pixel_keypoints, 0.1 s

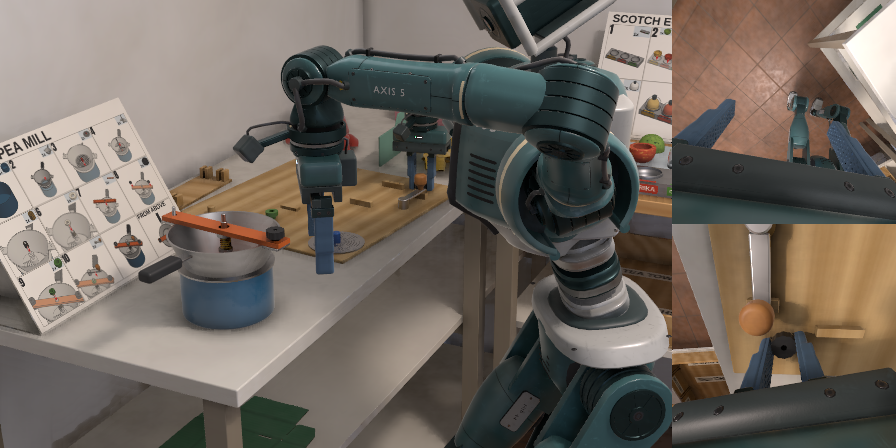R 177 -83 2307, 3 93 37, -94 -10 32, 27. L -19 24 1359, 3 93 37, -10 -36 93, 110. Base. Camera 1658, -3 -93 -37

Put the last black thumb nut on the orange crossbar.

R584353500589437501579436498
